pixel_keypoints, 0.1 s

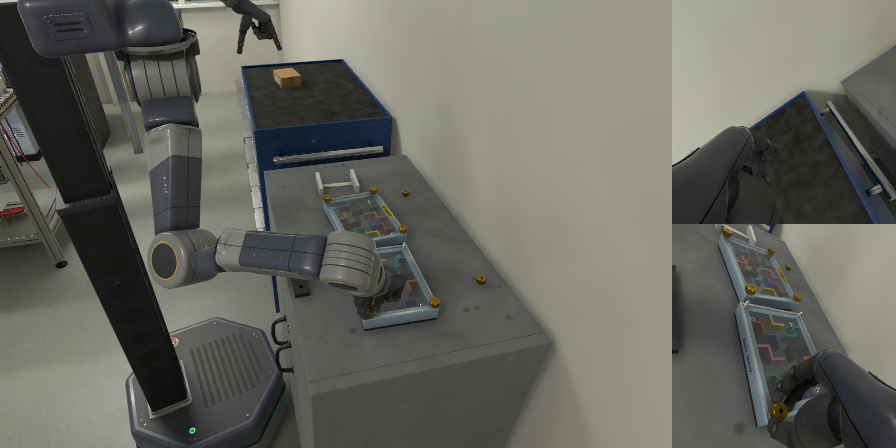R 59 151 778, 0 80 60, 51 -51 69, 12, tips 16 34 124, 24 61 125, 6 60 125, -10 43 56, -22 42 51. L -221 -511 1252, 0 80 60, -94 20 -27, 71, tips 15 12 123, 15 -104 124, 6 -44 74, -10 -41 66, -21 -39 60. Base. Camera 643, 0 -80 -60

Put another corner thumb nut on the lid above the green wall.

R535551501530631507534620496t501510497i499495498m500495498r500500500l500500500 L419169500410239501438235499t500500501i500498500m500500500r500500500l500500500 B500500500
